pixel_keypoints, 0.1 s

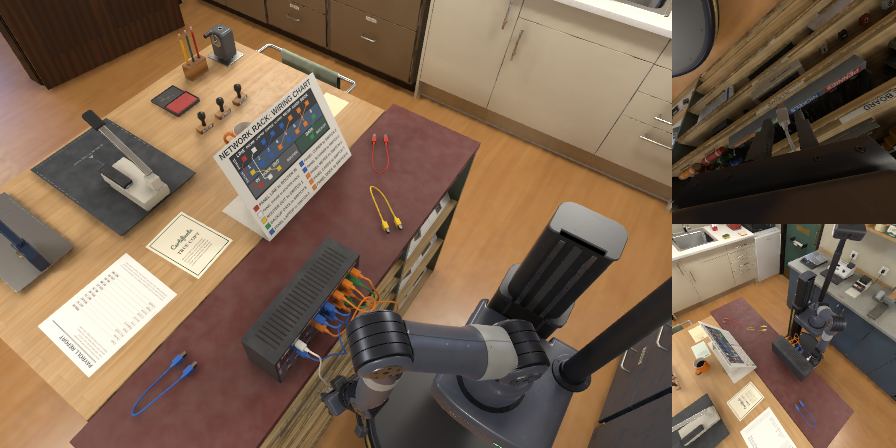R -14 451 1237, -40 26 88, -77 42 -47, 32. Base. Camera 2005, 0 -58 -82

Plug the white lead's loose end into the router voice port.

R512752505502738506484758502 B500500500
